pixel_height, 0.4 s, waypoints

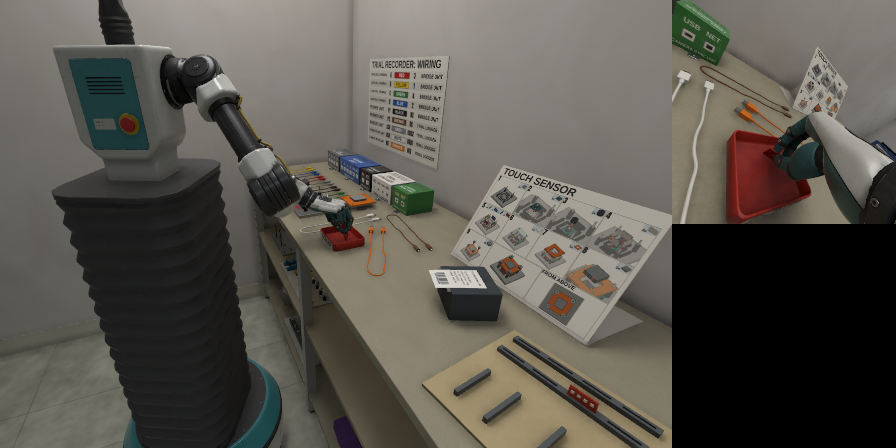R 21 488 1047, 37 93 -5, 92 -37 -12, 0, tips 15 40 124, 24 54 125, 5 53 123, -10 43 56, -22 42 51. Base. Camera 534, 0 41 91, 100 1 0

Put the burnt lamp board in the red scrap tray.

R342232031501499501500t501509497i499496499m500496498r500499501l500500500 B500500500
